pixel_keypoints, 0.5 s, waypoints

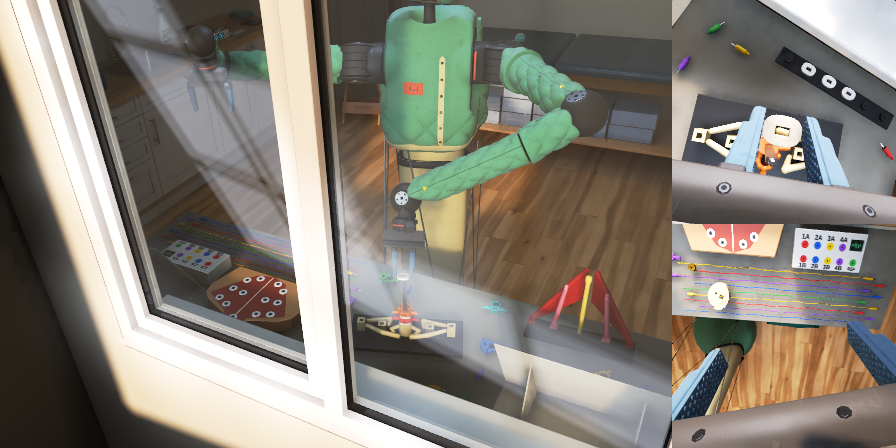R -383 -365 1970, 7 84 53, -97 -5 22, 110. L 185 138 1739, -4 100 3, -98 -4 19, 34. Base. Camera 2097, -7 -85 -53

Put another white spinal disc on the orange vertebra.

R371269500397325500359324500 L568503510559566509574567510 B500500500
